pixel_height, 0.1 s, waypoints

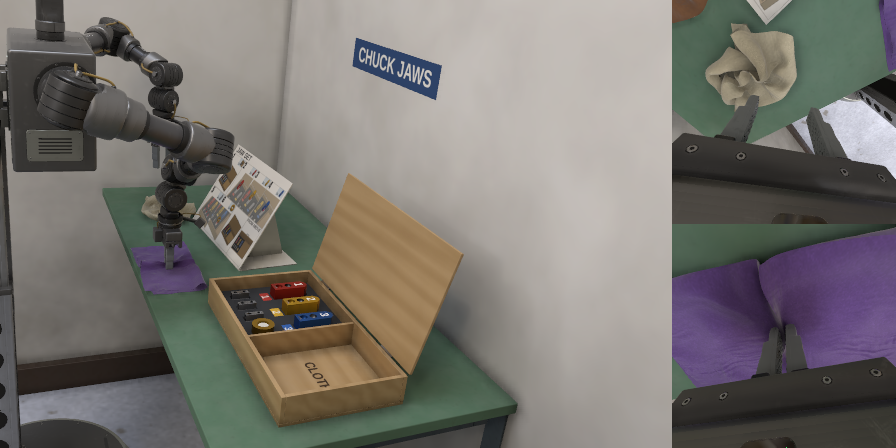R -384 866 1815, 0 100 0, 42 0 -91, 7. L -494 676 2181, 1 100 1, -35 2 -94, 60. Base. Camera 880, 4 35 93, 99 -12 0

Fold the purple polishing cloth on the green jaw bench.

R168263013500500499501 L161161204500501500500 B500500500
